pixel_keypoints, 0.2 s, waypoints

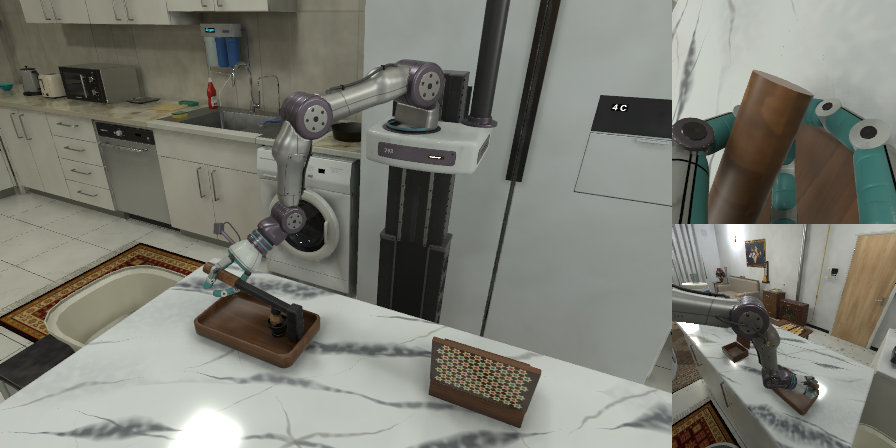R -273 138 914, -72 68 -14, 24 42 87, 18, tips 0 -16 124, 14 8 123, -13 8 123. Camera 626, 0 -89 -45

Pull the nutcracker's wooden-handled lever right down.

R417548512373599518381606510t500500500i500500500m500500500
